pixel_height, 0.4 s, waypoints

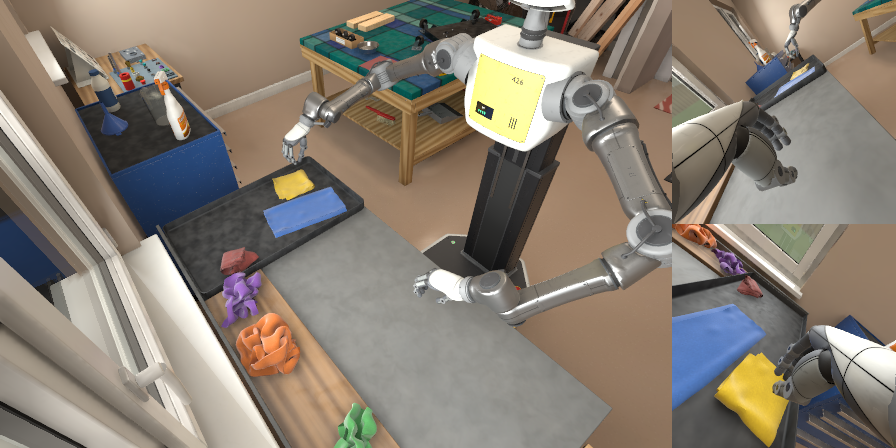R -225 939 1287, -9 99 -6, -81 -11 -57, 8, tips 16 38 135, 25 63 135, 6 63 135, -11 63 131. L 210 961 637, -21 96 16, 76 26 -60, 35, tips 14 -25 134, 24 -76 135, 6 -77 135, -11 -77 132. Base. Camera 1061, -5 72 70, 100 7 0

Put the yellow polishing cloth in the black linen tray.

R293164110501525498531t497483499i500518500m500517500r500517500 L431293100500500500501t500501500i500500500m500500500r500500500 B500500500
